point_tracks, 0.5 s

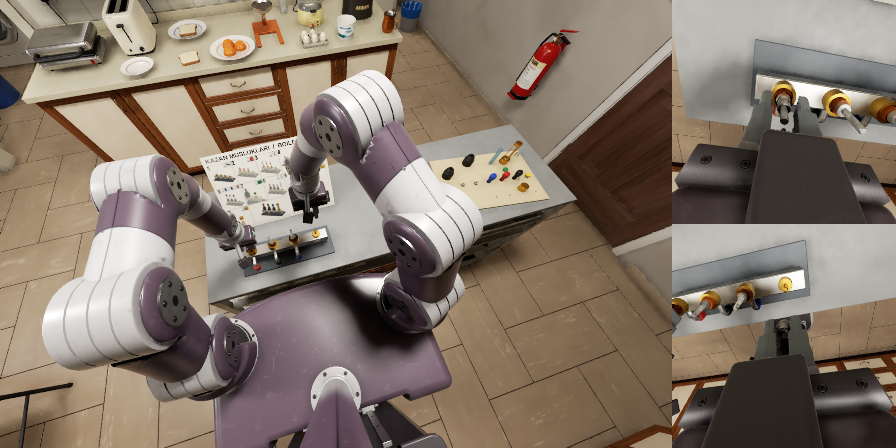R -75 -30 757, 0 46 89, 96 -24 13, 15. L -293 71 823, -5 31 95, 96 -24 12, 27. Base. Camera 1714, 0 -46 -89
0: (306.3, 190.2, 0.651)
1: (304.7, 214.4, 0.755)
2: (315.9, 211.7, 0.759)
10: (233.9, 235.0, 0.709)
11: (253.4, 242.7, 0.826)
12: (239.0, 246.2, 0.820)
base: (0.000, 0.000, 0.000)

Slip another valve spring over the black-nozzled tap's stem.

0: (303.3, 191.3, 0.651)
1: (302.5, 215.2, 0.756)
2: (312.8, 212.7, 0.760)
10: (226.1, 227.0, 0.663)
11: (247.9, 236.5, 0.780)
12: (232.6, 240.2, 0.774)
